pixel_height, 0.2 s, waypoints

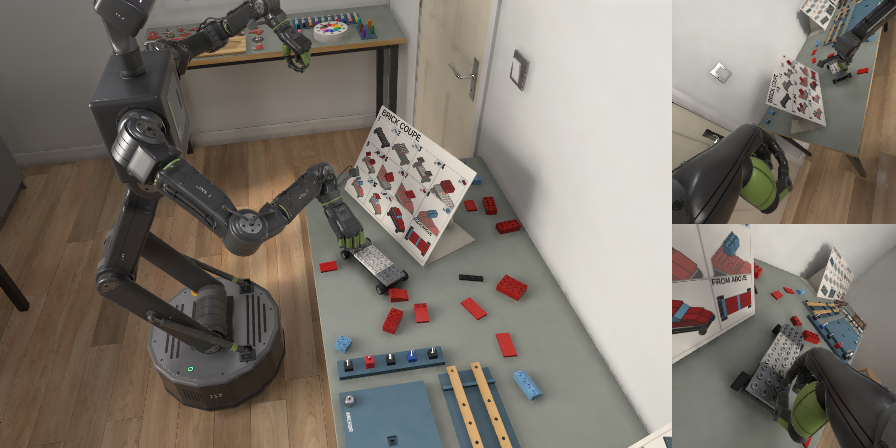R -6 1018 1014, 2 100 -4, 60 -4 -80, 1, tips 18 35 106, 18 58 108, 6 44 75, -10 40 66, -21 39 60. L -158 736 1527, 0 100 0, -85 1 53, 0, tips 17 -42 106, 20 -51 108, 7 -45 64, -10 -42 57, -21 -42 52. Base. Camera 1061, -3 68 74, 100 5 0

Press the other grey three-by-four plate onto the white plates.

R351245043500500500501t500500500i501500501m500500500r500500500l501500499 L298071324500500500500t504480485i504519485m500500500r500500500l500500500 B500500500
